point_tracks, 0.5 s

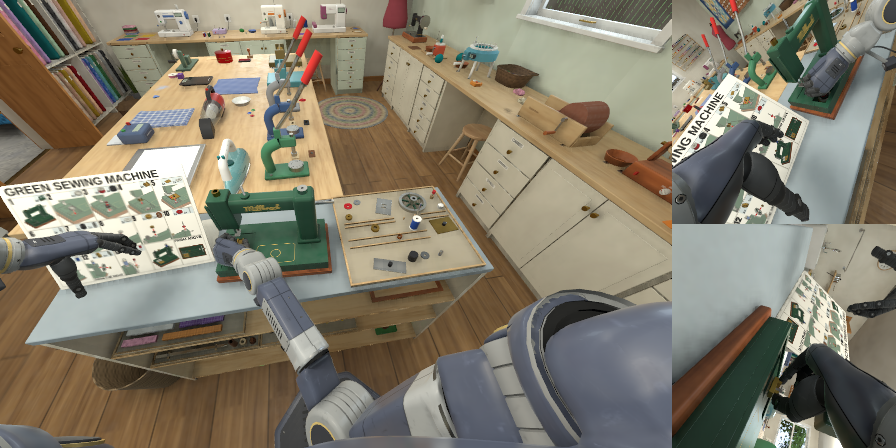R -294 56 678, -10 -38 92, -99 8 -8, 7, tips 15 30 124, 15 62 126, 7 44 67, -10 42 59, -22 40 54. L -507 103 501, 0 64 77, -45 68 -58, 96, tips 15 12 123, 21 -106 124, 4 -106 125, -13 -107 122, -28 -104 102. Base. Head -11 50. Camera 625, 0 -64 -76
0: (223.6, 263.4, 0.568)
1: (242.3, 241.3, 0.679)
2: (233.0, 242.0, 0.677)
3: (0.015, 0.030, 0.124)
4: (0.015, 0.062, 0.126)
5: (0.007, 0.044, 0.067)
6: (-0.010, 0.042, 0.059)
7: (-0.022, 0.040, 0.054)
10: (57.1, 237.3, 0.409)
11: (79.3, 291.6, 0.467)
12: (133.1, 249.7, 0.534)
13: (0.015, 0.012, 0.123)
14: (0.021, -0.106, 0.124)
15: (0.004, -0.106, 0.125)
16: (-0.013, -0.107, 0.122)
17: (-0.028, -0.104, 0.102)
base: (0.000, 0.000, 0.000)
head: (-0.200, 0.869)

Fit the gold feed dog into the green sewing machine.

0: (226.2, 262.8, 0.572)
1: (241.5, 240.1, 0.681)
2: (234.7, 240.7, 0.679)
3: (0.016, 0.035, 0.123)
4: (0.016, 0.055, 0.125)
6: (-0.010, 0.042, 0.060)
7: (-0.021, 0.040, 0.053)
10: (57.3, 237.2, 0.409)
11: (79.4, 291.4, 0.467)
12: (133.2, 249.6, 0.534)
